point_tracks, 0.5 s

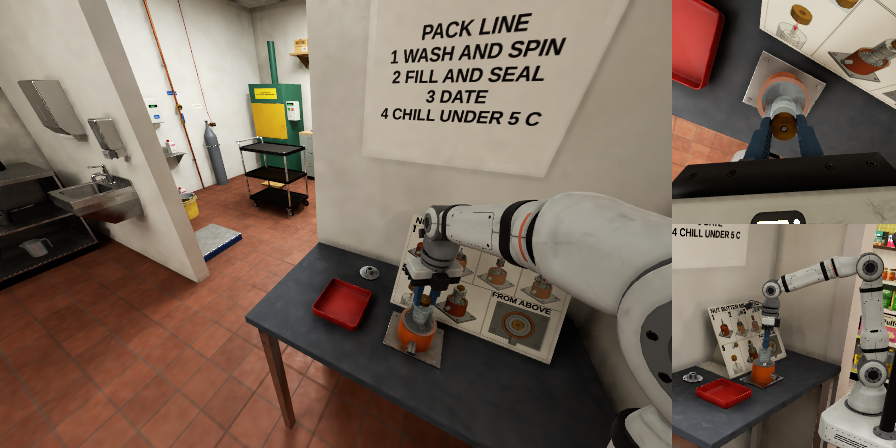R 223 190 564, 1 86 51, 100 -5 6, 29. Base. Camera 609, 0 -86 -51
0: (434.0, 261.7, 0.503)
1: (414.2, 299.1, 0.562)
2: (433.2, 297.8, 0.565)
base: (0.000, 0.000, 0.000)

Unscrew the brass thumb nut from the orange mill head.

0: (434.8, 262.0, 0.502)
1: (423.3, 305.1, 0.547)
2: (424.2, 292.3, 0.581)
